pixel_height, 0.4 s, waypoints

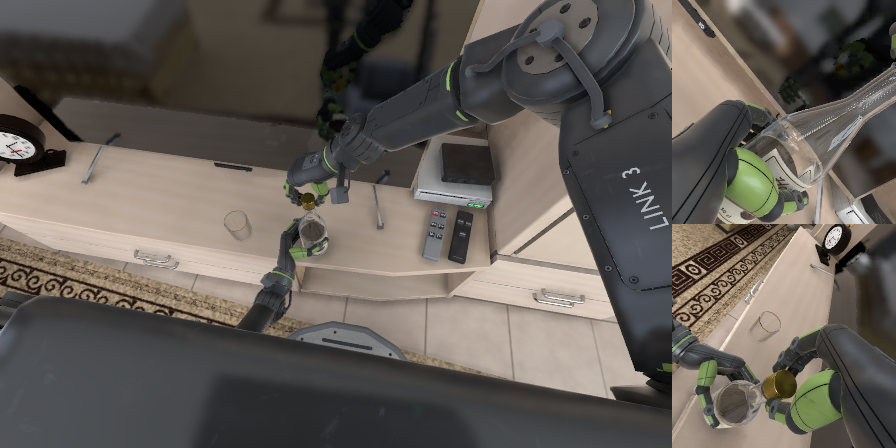R -59 567 365, 0 100 -1, -98 0 22, 24, tips 15 28 124, 24 68 125, 6 67 125, -10 43 56, -22 42 51. L -50 723 371, 85 0 53, 53 2 -85, 56, tips 15 -12 124, 21 -83 125, 4 -83 125, -13 -84 122, -28 -87 109. Camera 810, 0 88 47, 100 0 0

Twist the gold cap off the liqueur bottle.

R308199244500500500501t500499500i500502500m500502500r500499500l501499500 L316229087500500500485t504446480i500532493m501517496r500508499l501505501
